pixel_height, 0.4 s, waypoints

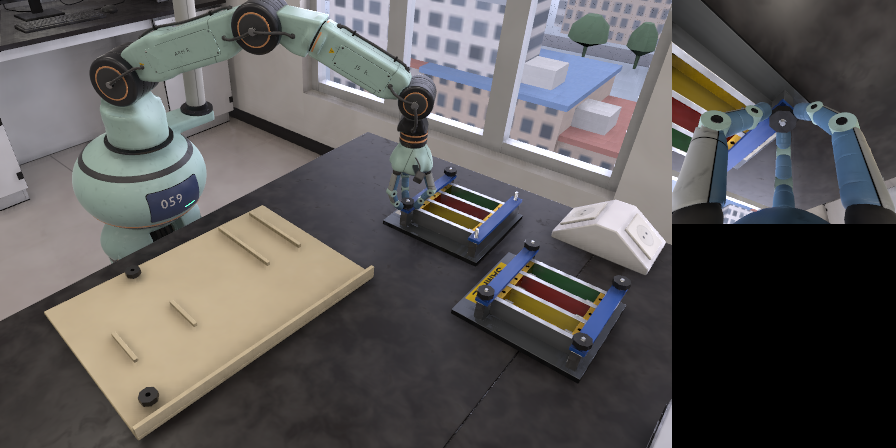R 166 653 1013, 0 100 0, -89 0 45, 28, tips 0 -24 146, 18 10 148, -18 10 147. Base. Camera 733, 0 58 82, 100 0 0

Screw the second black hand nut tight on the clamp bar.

R406200079500513500481t500526488i470483478m528484480 B500500500
